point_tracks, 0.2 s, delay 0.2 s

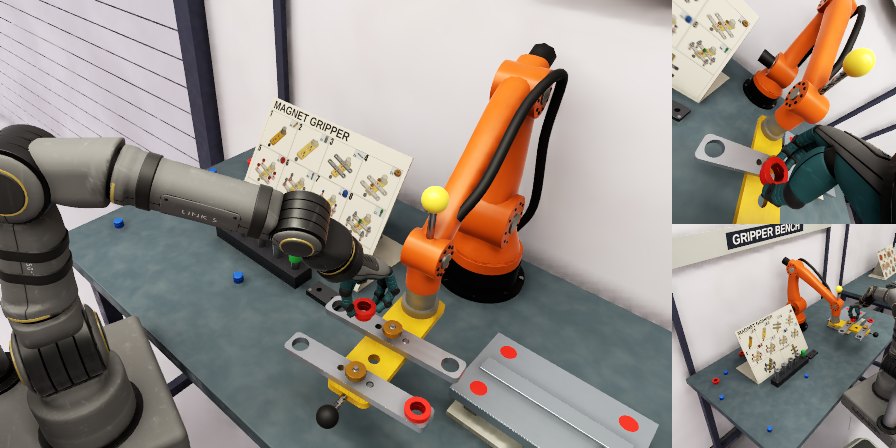R 43 120 782, -3 81 58, 90 -24 38, 29, tips 13 17 105, 18 60 105, 3 58 105. Base. Camera 782, 1 -80 -60
0: (369.9, 240.0, 0.713)
1: (349.5, 309.7, 0.773)
2: (378.5, 299.9, 0.792)
3: (0.013, 0.017, 0.105)
4: (0.018, 0.060, 0.105)
5: (0.003, 0.058, 0.105)
base: (0.000, 0.000, 0.000)

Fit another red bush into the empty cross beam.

0: (427.3, 256.8, 0.684)
1: (406.7, 326.0, 0.748)
2: (426.7, 318.6, 0.761)
3: (0.014, 0.027, 0.103)
4: (0.017, 0.052, 0.103)
5: (0.003, 0.055, 0.104)
